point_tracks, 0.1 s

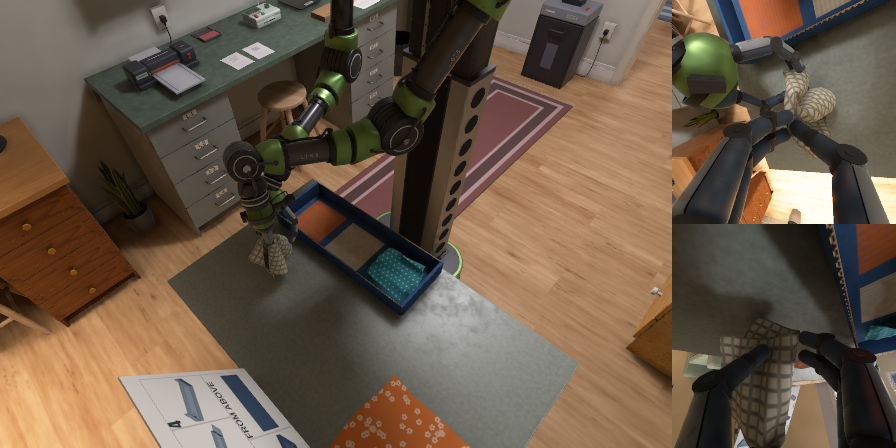R -149 44 1112, 27 95 15, 95 -29 8, 31, tips 0 -25 146, 12 24 147, -12 23 147. L -178 15 1011, -6 36 93, 38 87 -31, 0, tips 0 15 144, 12 1 145, -12 1 146. Base. Camera 950, -7 -64 -77
0: (268.2, 197.4, 1.094)
1: (272.2, 241.8, 1.110)
2: (290.1, 236.4, 1.114)
3: (0.000, -0.025, 0.146)
4: (0.012, 0.024, 0.147)
5: (-0.012, 0.023, 0.147)
10: (258.5, 210.4, 0.899)
11: (265.3, 232.4, 1.008)
12: (262.7, 225.4, 1.014)
13: (0.000, 0.015, 0.144)
14: (0.012, 0.001, 0.145)
15: (-0.012, 0.001, 0.146)
base: (0.000, 0.000, 0.000)

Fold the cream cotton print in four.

0: (268.2, 197.4, 1.094)
1: (274.1, 241.2, 1.110)
2: (288.2, 237.0, 1.114)
3: (0.000, -0.019, 0.146)
4: (0.012, 0.018, 0.147)
5: (-0.012, 0.017, 0.147)
10: (258.5, 210.4, 0.899)
11: (265.3, 232.3, 1.008)
12: (262.7, 225.3, 1.014)
13: (0.000, 0.011, 0.143)
14: (0.012, 0.004, 0.144)
15: (-0.012, 0.005, 0.144)
